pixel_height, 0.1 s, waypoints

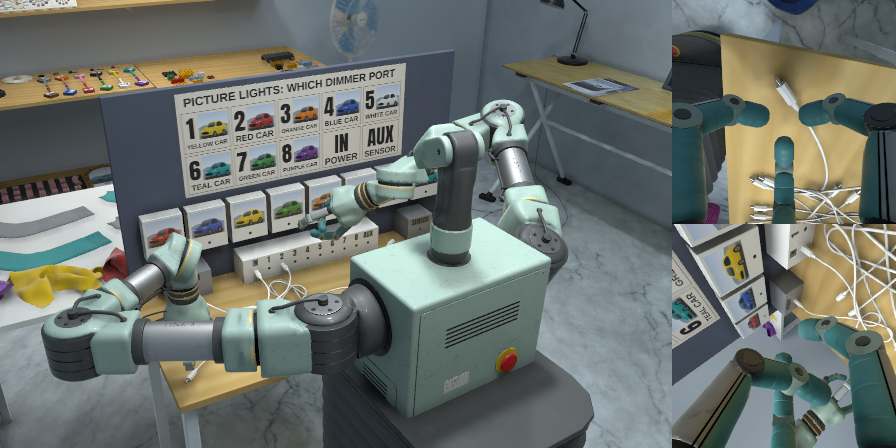R -56 706 1331, -76 57 31, 1 48 -88, 34, tips 0 29 103, 20 11 147, -20 11 146. L -288 873 1066, 0 100 0, -93 0 37, 28, tips 0 22 133, 19 -11 132, -19 -11 132. Base. Camera 924, 0 47 88, 100 0 0

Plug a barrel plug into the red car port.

R311216239494499510500t500500499i500500500m500501500 L190364036500497500499t500501500i499500500m501500500 B500500500
